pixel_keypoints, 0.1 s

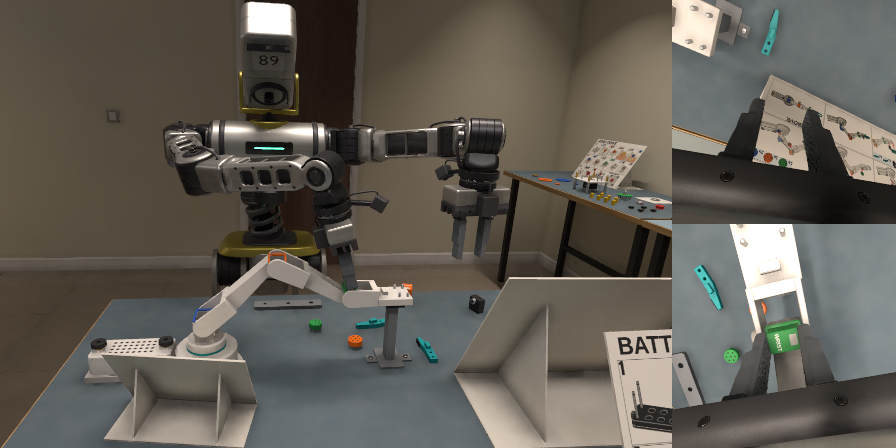R 25 101 840, 22 92 31, 14 29 -95, 27. L 246 50 831, -4 96 28, 95 -5 31, 37. Base. Camera 513, 4 -96 -28

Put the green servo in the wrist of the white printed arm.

R498491499511570507516590490 L639444500 B500500500
